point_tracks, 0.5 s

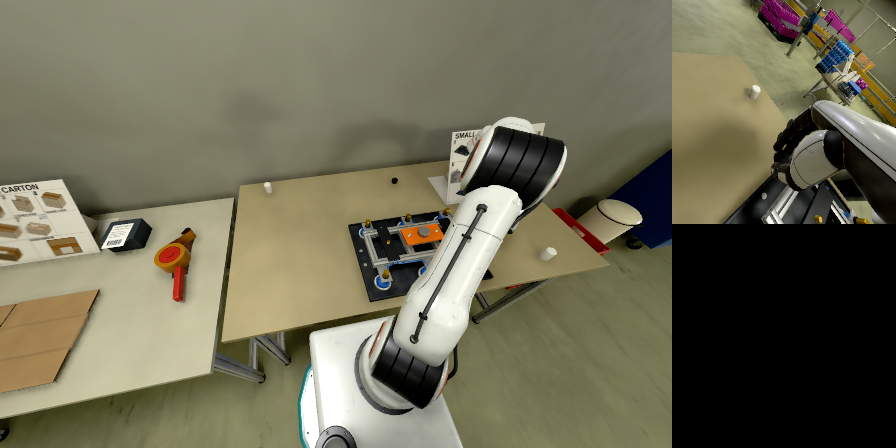R 541 0 796, 1 62 78, 61 62 -50, 20, tips 21 44 176, 34 84 178, 9 88 178, -14 57 84, -30 58 75. Base. Camera 726, 0 -63 -78
0: (507.1, 199.3, 0.702)
1: (481.7, 219.6, 0.807)
2: (492.5, 226.6, 0.786)
3: (0.021, 0.044, 0.176)
4: (0.034, 0.084, 0.178)
5: (0.009, 0.088, 0.178)
6: (-0.014, 0.057, 0.084)
7: (-0.030, 0.058, 0.075)
base: (0.000, 0.000, 0.000)

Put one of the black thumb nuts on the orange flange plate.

0: (478.9, 194.5, 0.664)
1: (457.5, 218.4, 0.763)
2: (465.2, 221.9, 0.753)
3: (0.023, 0.057, 0.173)
4: (0.033, 0.077, 0.176)
5: (0.009, 0.082, 0.176)
6: (-0.014, 0.060, 0.080)
7: (-0.030, 0.059, 0.072)
